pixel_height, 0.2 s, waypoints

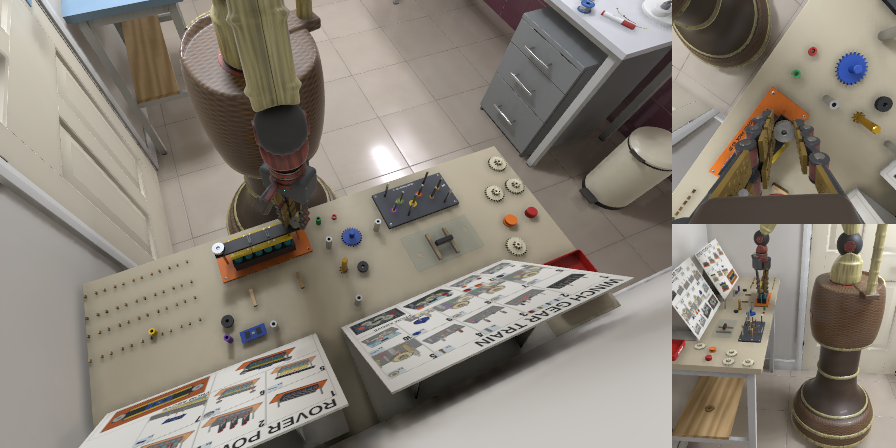R -76 673 378, 0 100 0, 89 0 -46, 23. Base. Camera 774, 2 88 48, 100 -2 0

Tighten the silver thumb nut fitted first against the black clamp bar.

R294217101500551500477 B500500500
